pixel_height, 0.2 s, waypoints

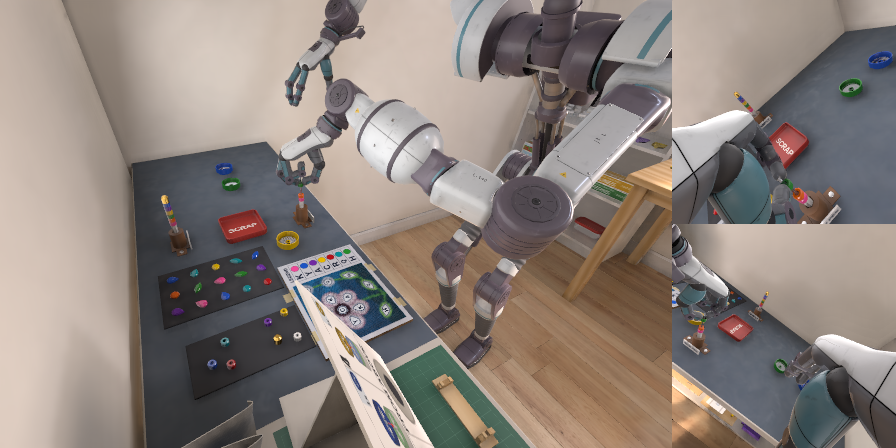R -64 295 1091, 0 100 0, -83 0 -55, 119, tips 21 -13 152, 30 130 154, 6 130 155. L -85 438 767, 0 100 0, 98 0 20, 0, tips 24 -44 134, 27 -71 136, 8 -56 79. Base. Camera 557, 2 59 81, 100 -3 0

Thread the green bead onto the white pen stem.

L299186113t501492497i501507496m500501501 B500500500
